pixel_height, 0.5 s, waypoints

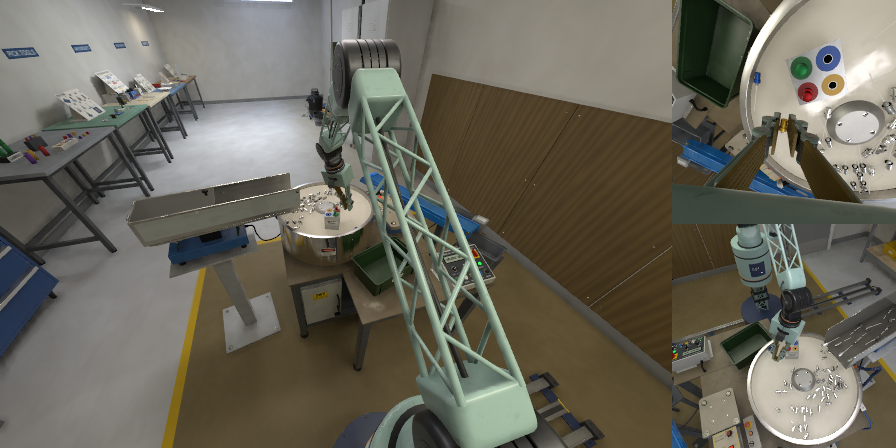R 61 679 958, 27 96 13, -81 15 56, 15. Camera 769, 0 64 77, 100 0 0

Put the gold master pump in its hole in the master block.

R346198140482418457498
